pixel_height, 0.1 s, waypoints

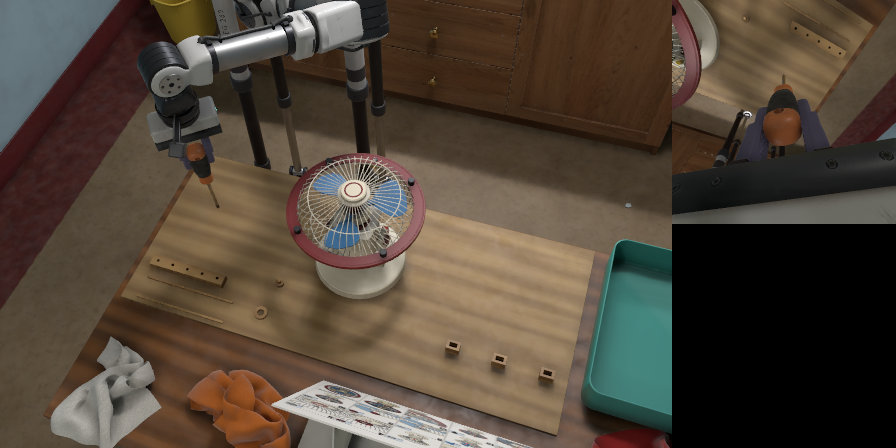R -326 970 810, -1 100 5, -95 0 -31, 31. Base. Camera 1297, -7 83 56, 100 8 0

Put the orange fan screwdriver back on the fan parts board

R171184296503445502469 B500500500
